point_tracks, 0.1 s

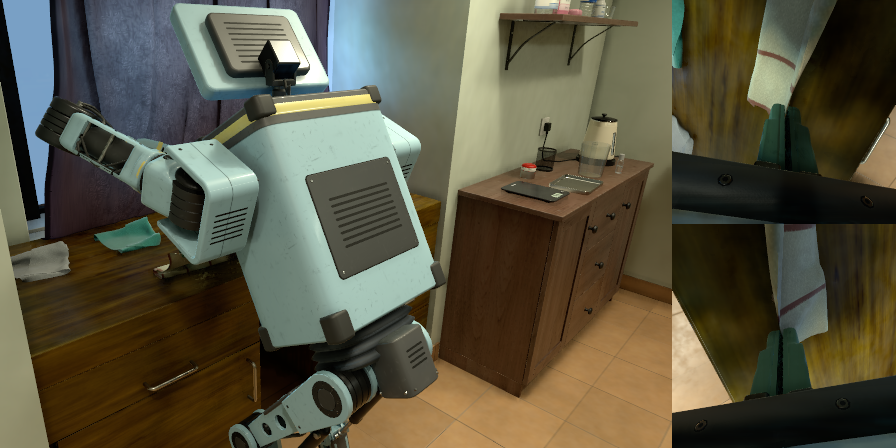R -241 40 1458, -43 63 64, -58 -74 33, 2. L -385 69 1338, -40 67 63, 61 71 -36, 2. Base. Camera 1399, 4 -93 -36
0: (263.3, 209.6, 1.380)
1: (250.5, 240.4, 1.454)
2: (246.3, 234.5, 1.461)
10: (195.4, 218.6, 1.262)
11: (186.5, 253.2, 1.334)
12: (182.2, 246.9, 1.342)
base: (0.000, 0.000, 0.000)

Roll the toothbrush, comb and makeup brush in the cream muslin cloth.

0: (262.6, 210.7, 1.382)
1: (251.0, 242.6, 1.454)
2: (246.4, 236.5, 1.463)
10: (196.1, 222.1, 1.264)
11: (187.8, 257.2, 1.334)
12: (183.2, 250.7, 1.343)
